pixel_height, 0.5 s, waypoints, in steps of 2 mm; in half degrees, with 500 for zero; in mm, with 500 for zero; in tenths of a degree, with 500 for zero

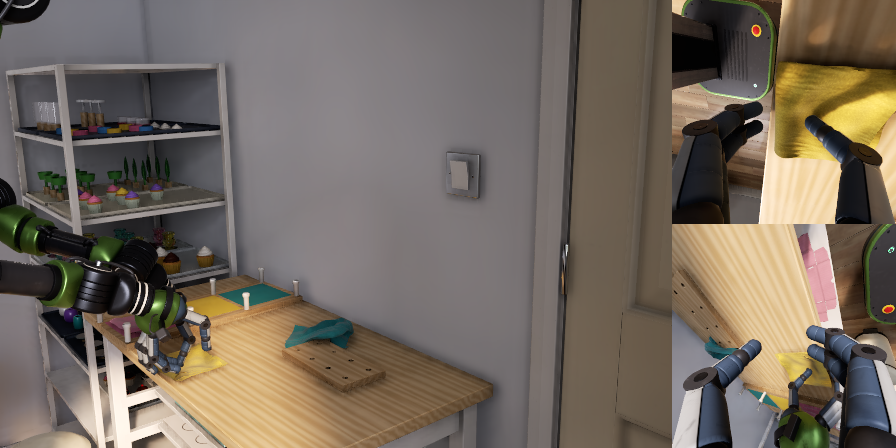R -292 500 1179, 32 88 36, -87 43 -26, 50, tips 0 -34 145, 12 33 146, -12 33 146. L -378 581 1324, -8 99 -7, 77 10 63, 46, tips 0 32 146, 12 -31 146, -12 -31 147. Base. Camera 1383, -1 21 98, 100 3 0

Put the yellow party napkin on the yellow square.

R188353441500500500501t500500501i500500500m500500500 L163365398517500480499t500499500i500500500m500500500
